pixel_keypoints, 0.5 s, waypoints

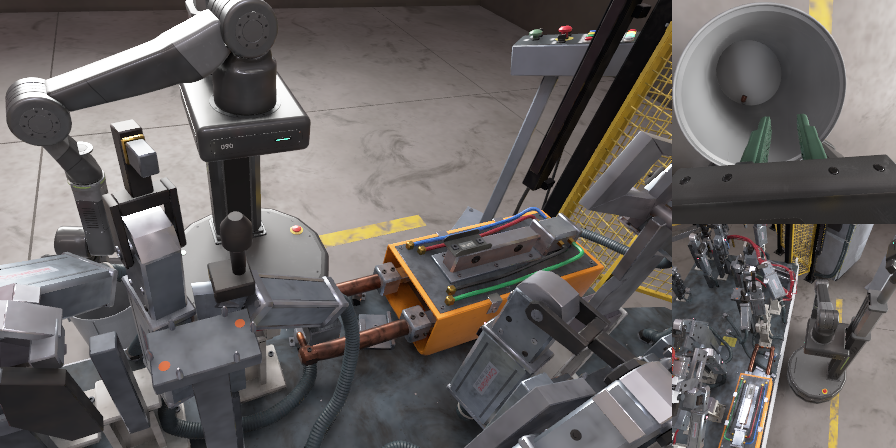R -685 151 1261, -19 48 86, -33 -85 40, 29. Camera 1352, 10 -74 -67

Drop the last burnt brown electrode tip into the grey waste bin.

R252547493265583493264561493
